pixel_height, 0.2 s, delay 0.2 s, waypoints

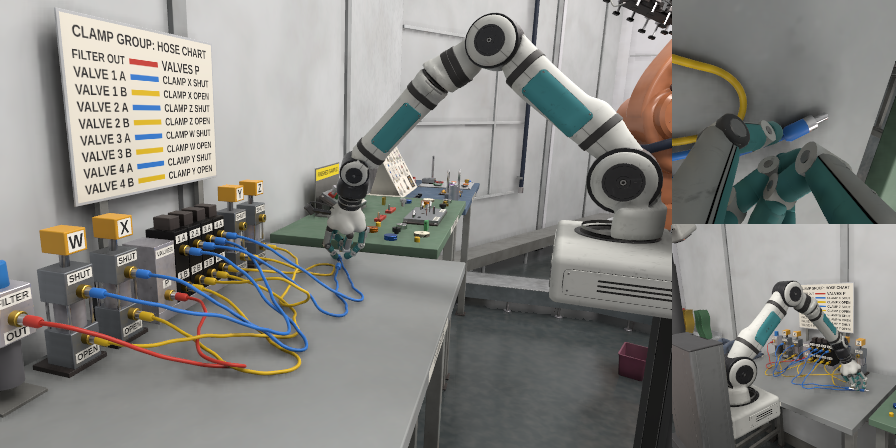R 16 365 1295, -12 93 35, 86 -8 51, 24, tips 0 -16 146, -20 6 93, 17 23 146, -10 13 147, 13 4 124. Base. Camera 393, 0 22 98, 100 -1 0

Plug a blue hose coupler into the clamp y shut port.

R340254023500498500499t500500500i500500501m500500500r501500500l500501498 B500500500
